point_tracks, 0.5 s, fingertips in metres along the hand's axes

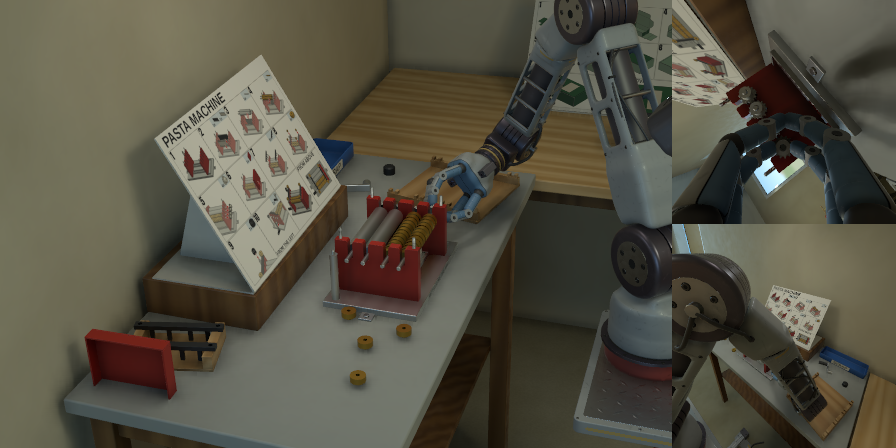R 185 -27 1977, -68 59 -43, 57 80 18, 0, tips 18 -3 146, 18 6 146, -18 14 146, -18 -16 146. Base. Camera 976, -5 -89 -46
0: (473.5, 172.6, 2.029)
1: (430.5, 204.5, 1.975)
2: (436.4, 213.0, 1.978)
3 thumb: (0.018, -0.003, 0.146)
4 index: (0.018, 0.006, 0.146)
5 middle: (-0.018, 0.014, 0.146)
6 ring: (-0.018, -0.016, 0.146)
base: (0.000, 0.000, 0.000)

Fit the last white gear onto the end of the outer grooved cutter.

0: (471.9, 175.7, 2.017)
1: (428.6, 208.0, 1.963)
2: (434.6, 216.5, 1.967)
3 thumb: (0.019, 0.016, 0.134)
4 index: (0.018, -0.023, 0.127)
5 middle: (-0.018, -0.017, 0.129)
6 ring: (-0.018, 0.014, 0.130)
